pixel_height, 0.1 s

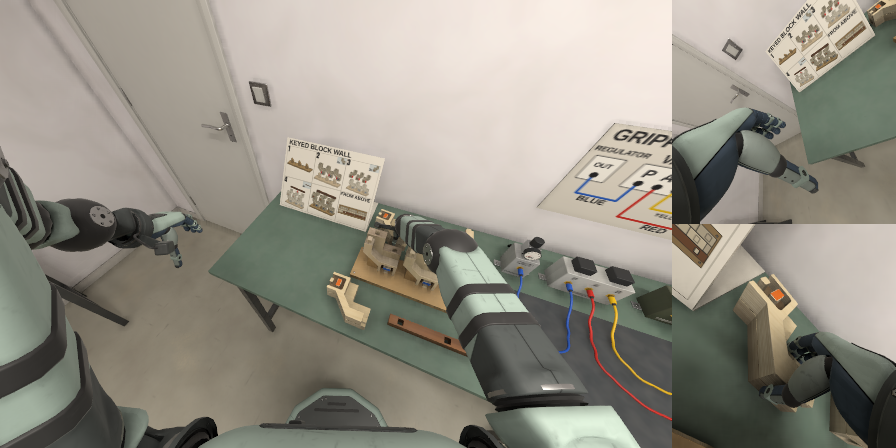R 238 701 546, -9 100 -2, 49 6 87, 54, tips 13 11 105, 18 78 106, 3 78 105, -11 78 102. L -325 397 293, 0 100 0, -2 0 -100, 79, tips 13 7 104, 17 -85 105, 3 -85 106, -11 -86 102. Base. Camera 727, 0 75 66, 100 0 0

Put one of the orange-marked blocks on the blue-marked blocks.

R395236033500500500485t504541485i499471497m500485498r500494500 L187244329500500500501t500501501m500500500r500500500 B500500500
